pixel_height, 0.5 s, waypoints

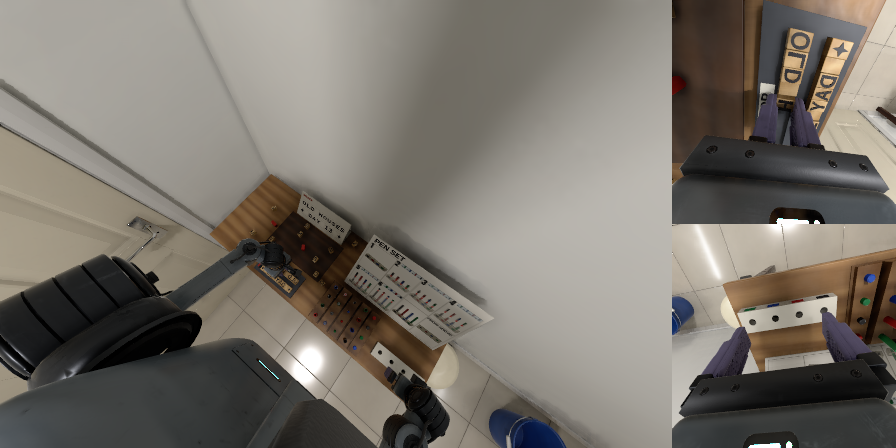R 206 832 -213, 0 100 0, -80 0 60, 94. L -223 938 157, -5 100 -7, -61 -8 -79, 21. Base. Head 37 69. Camera 970, 0 93 36, 100 0 0

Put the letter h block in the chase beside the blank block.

R402382139500500500500 L282270027508500494515 B500500500 E500500
